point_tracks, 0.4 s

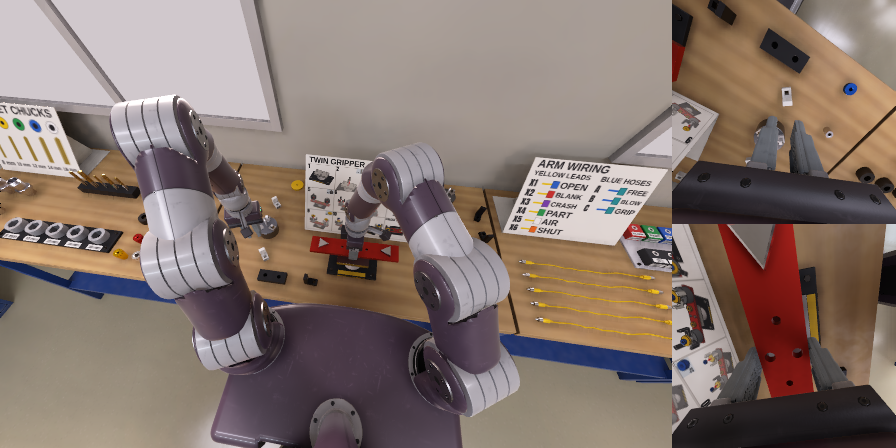R 61 81 832, 0 54 84, -13 83 -53, 58. L -263 25 781, 0 54 84, -98 19 -12, 19. Base. Head 8 57. Camera 853, 0 -54 -84
0: (355.5, 228.4, 0.731)
1: (354.1, 236.9, 0.853)
2: (352.0, 257.2, 0.812)
10: (240.4, 208.8, 0.680)
11: (246.4, 232.1, 0.779)
12: (258.9, 229.7, 0.783)
base: (0.000, 0.000, 0.000)
head: (0.145, 0.998)

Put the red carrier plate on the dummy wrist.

0: (355.0, 230.5, 0.730)
1: (353.6, 240.0, 0.850)
2: (351.7, 257.8, 0.813)
10: (240.5, 208.8, 0.680)
11: (246.4, 232.1, 0.779)
12: (259.0, 229.8, 0.783)
